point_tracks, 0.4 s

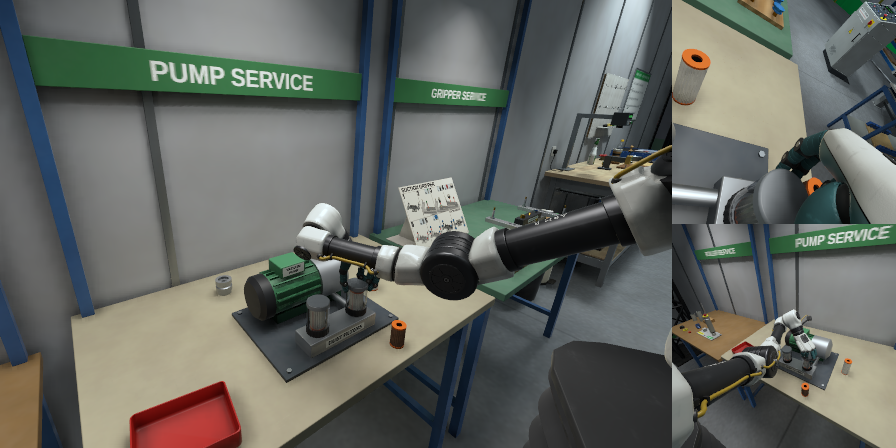R 58 166 872, -4 93 36, 96 -7 28, 50, tips 13 14 124, 23 80 126, 6 78 126, -10 43 56, -22 42 51. Base. Camera 593, 4 -94 -35
0: (359.4, 244.2, 0.829)
1: (344.1, 286.6, 0.863)
2: (368.8, 283.4, 0.882)
3: (0.013, 0.014, 0.124)
4: (0.023, 0.080, 0.126)
5: (0.006, 0.078, 0.126)
6: (-0.010, 0.043, 0.056)
7: (-0.022, 0.042, 0.051)
base: (0.000, 0.000, 0.000)

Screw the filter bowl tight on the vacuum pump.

0: (359.0, 243.0, 0.832)
1: (342.1, 287.7, 0.853)
2: (369.6, 280.2, 0.895)
3: (0.014, 0.005, 0.124)
4: (0.023, 0.087, 0.126)
5: (0.007, 0.088, 0.126)
6: (-0.010, 0.042, 0.060)
7: (-0.022, 0.040, 0.054)
